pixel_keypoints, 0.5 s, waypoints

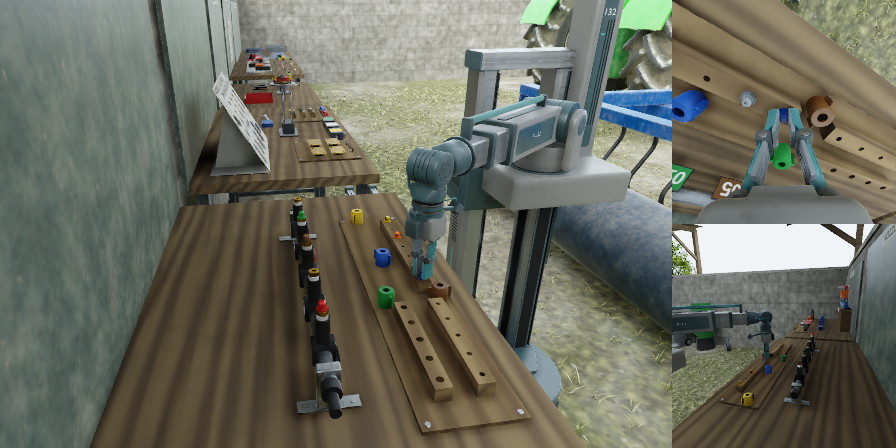R 186 98 1013, 1 91 41, 64 31 -71, 12. Camera 568, -1 -91 -41

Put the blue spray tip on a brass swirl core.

R577436486570512486578518490
